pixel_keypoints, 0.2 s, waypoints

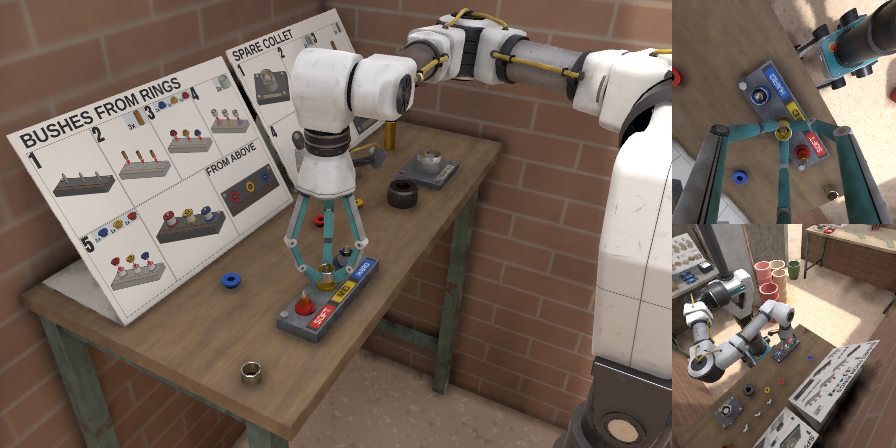R -14 70 861, -1 84 54, -4 54 -84, 21, tips 0 -18 199, 14 8 200, -15 9 200. Base. Camera 573, 0 -84 -54

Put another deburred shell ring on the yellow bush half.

R490468502491562494490577509t500503499i495497498m507497498 B500500500
